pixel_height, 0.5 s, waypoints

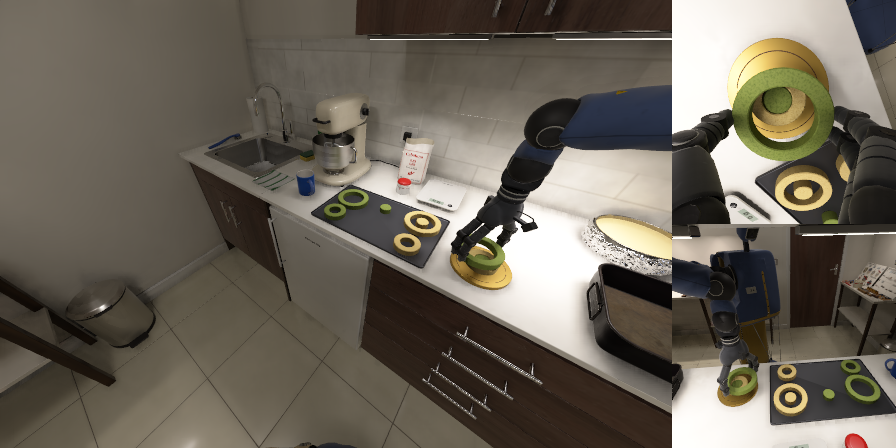R 428 484 470, 0 100 1, -97 0 -26, 125, tips 0 -76 177, 15 72 178, -15 71 178. Camera 555, 0 64 77, 100 1 0

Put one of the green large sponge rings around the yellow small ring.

R486250069499500499485t500508501i500493501m500493501
